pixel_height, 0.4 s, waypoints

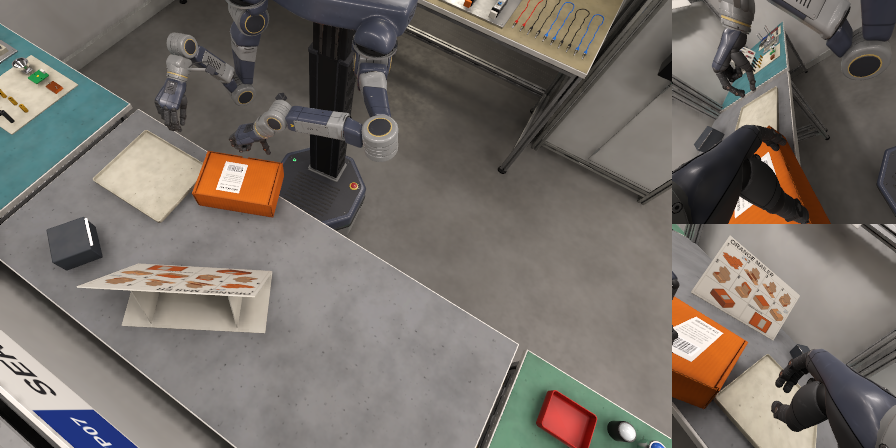R -450 1008 822, -8 96 -26, -26 -28 -92, 18, tips 15 30 124, 23 63 125, 6 63 125, -10 40 66, -22 39 60. L -221 1060 780, 0 100 -1, 97 0 -24, 90, tips 15 6 125, 24 -99 125, 6 -99 126, -10 -40 66, -21 -39 59. Base. Camera 1183, 5 90 43, 100 -5 0

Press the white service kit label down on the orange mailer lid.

R178124176499500500501t500500500i500499501m500499500r500500499l500500500 L254152072500500500501t500500500i500500500m500499500r500500500l500500500 B500500500
